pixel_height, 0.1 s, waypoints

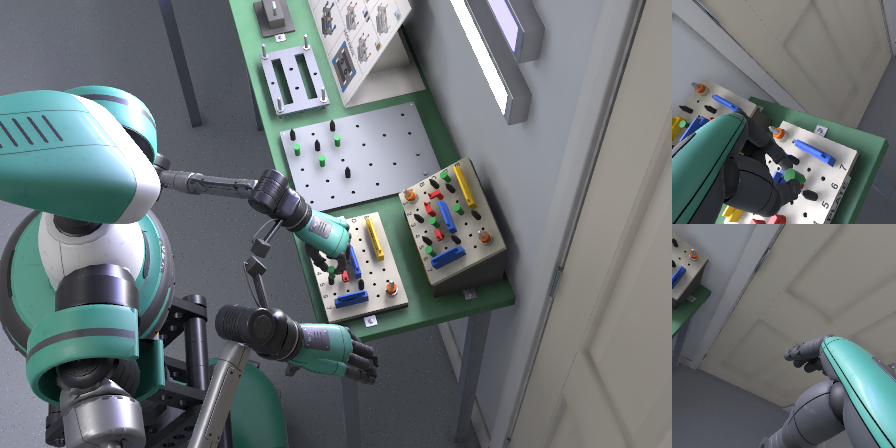R -69 1312 602, 0 100 0, 99 0 14, 96, tips 15 -12 123, 21 106 124, 4 106 125, -13 107 122, -28 104 102. L -78 1564 918, 5 100 0, -95 5 32, 3, tips 15 -33 124, 16 -58 126, 7 -44 66, -10 -42 58, -22 -41 52. Base. Camera 1652, -4 84 55, 100 4 0

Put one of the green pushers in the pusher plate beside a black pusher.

R328363340500500500500t500500500 L332282053499500501497t501492498i501507498m500500500r500501500l501501501 B500500500
